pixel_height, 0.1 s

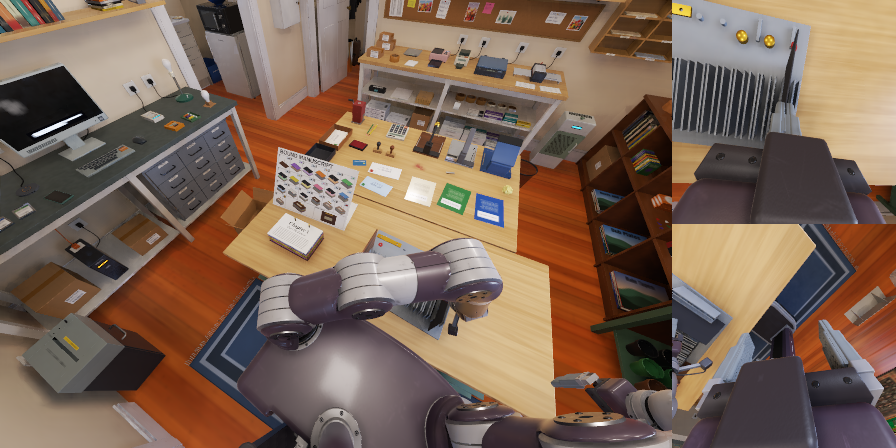R 520 612 -36, 1 100 0, 39 0 -92, 94. L 398 775 263, 27 87 42, 84 0 -54, 1. Base. Head 33 54. Camera 918, 0 81 59, 100 0 0

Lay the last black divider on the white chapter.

R583408306500500500500 L450293148500500500499 B500500500
